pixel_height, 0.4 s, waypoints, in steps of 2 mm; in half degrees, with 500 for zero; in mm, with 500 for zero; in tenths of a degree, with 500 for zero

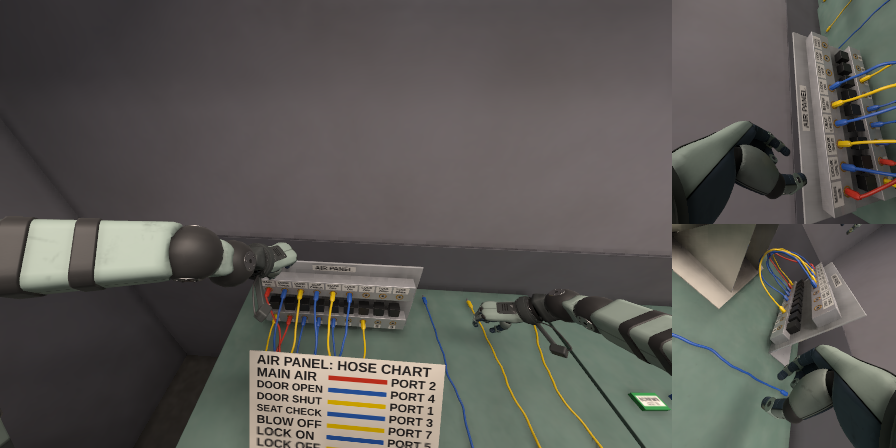R 422 608 352, 4 99 13, -92 -2 40, 17, tips 13 19 104, 13 59 105, 5 37 62, -8 34 55. L -132 398 371, -28 88 38, -71 8 -70, 17, tips 12 -19 105, 13 -60 105, 5 -36 62, -8 -34 55. Base. Camera 1598, 0 58 82, 100 0 0

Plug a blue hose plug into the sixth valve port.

R483326496501499500501t500500500i500500500m500500500r500500500 L278270600500500500501t500500500m500500501r500500499 B519468549
